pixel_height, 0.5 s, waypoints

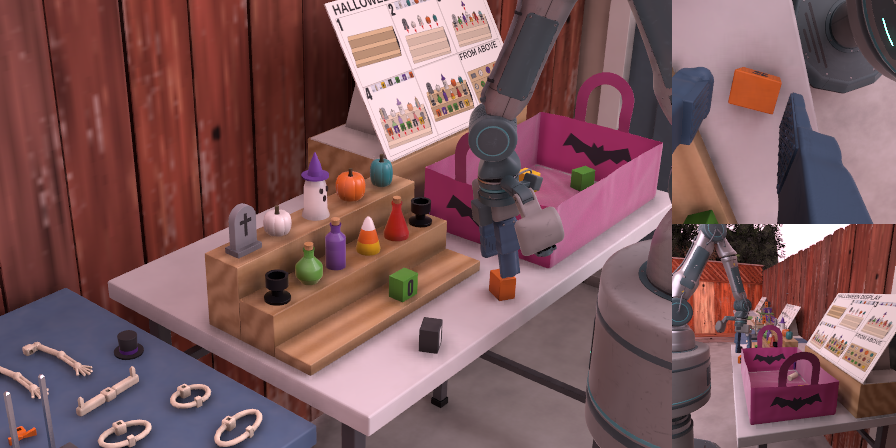R 279 795 1480, 17 98 5, 31 0 -95, 53. Base. Camera 861, 0 43 90, 100 1 0

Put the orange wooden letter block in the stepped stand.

R508285029 B500500500
